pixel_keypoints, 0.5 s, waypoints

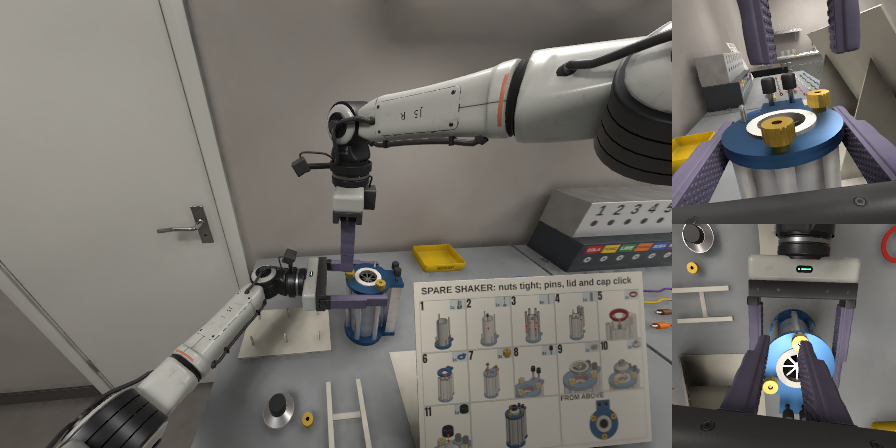R 24 74 471, 0 88 48, 11 -48 87, 30. L 95 134 529, 100 0 1, 1 48 -87, 100. Base. Camera 537, 0 -88 -48

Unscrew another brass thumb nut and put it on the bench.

R515490582510572580516552568 L488585500544612509536562492 B500500500
